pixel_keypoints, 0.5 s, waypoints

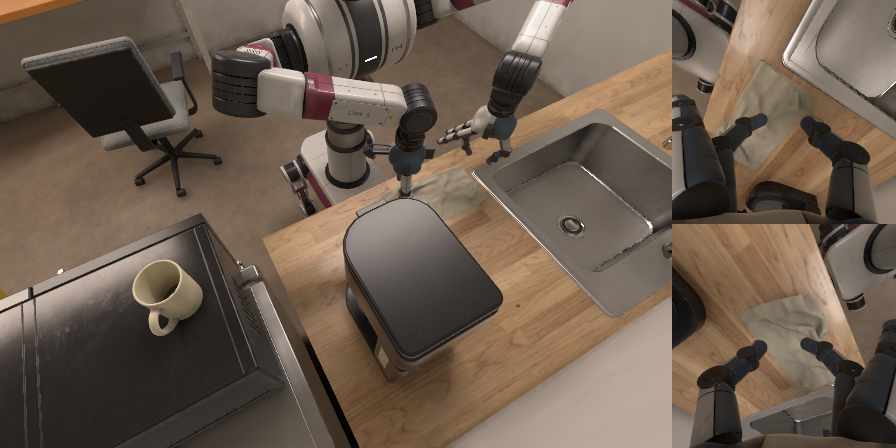R 161 -98 842, 5 51 86, 1 -86 51, 38, tips 0 -29 145, 23 102 129, 0 27 146, -23 102 129. L 373 -179 878, 5 51 86, 82 47 -33, 38, tips 0 29 145, 23 -99 132, 0 -27 147, -23 -103 129. Camera 1723, -5 -51 -86

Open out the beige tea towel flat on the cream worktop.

R570384505566450502562419507t500500500i500500500m500500500r500500500 L656335506652399502629381508t500501500i500497497m500500500r500500500
